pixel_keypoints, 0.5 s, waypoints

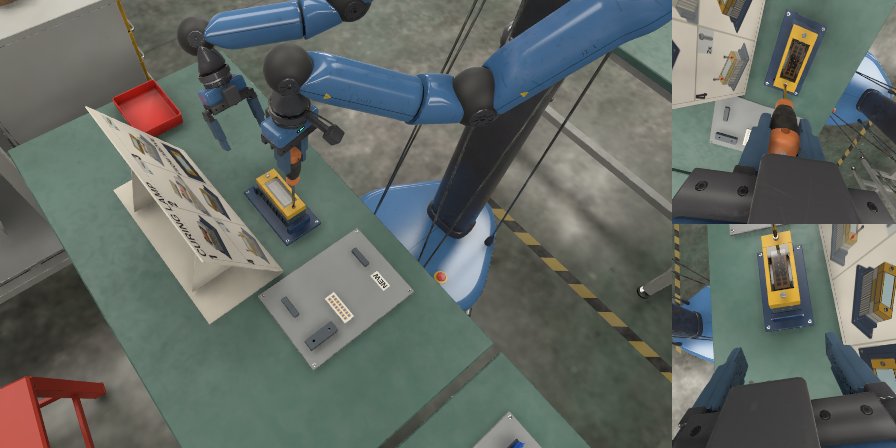R -208 -204 1094, 33 78 53, -76 55 -34, 92. L -84 -123 918, -6 49 87, 67 -63 39, 31. Base. Camera 1824, 5 -48 -88

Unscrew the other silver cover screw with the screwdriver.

R384290502428347500387382500 L453340505459400498451409511 B500500500
